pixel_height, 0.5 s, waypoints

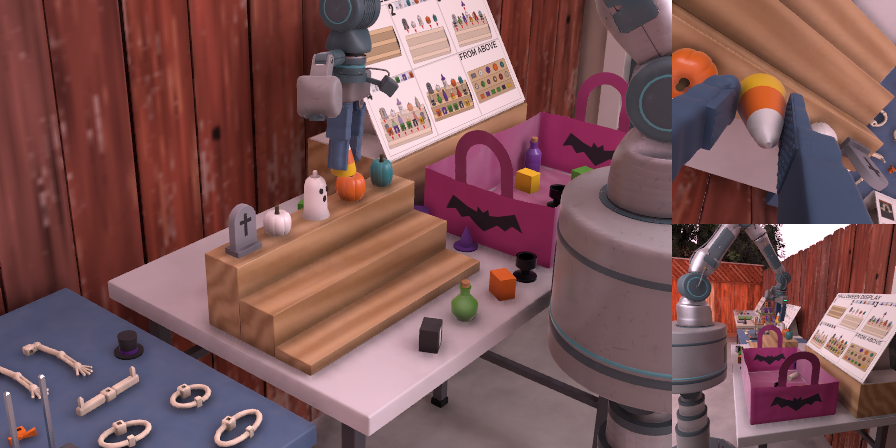R 1 629 1539, -7 98 -16, -40 -17 -90, 34. Base. Camera 861, 0 43 90, 100 1 0

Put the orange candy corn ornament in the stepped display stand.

R361218139500506499490 B500500500
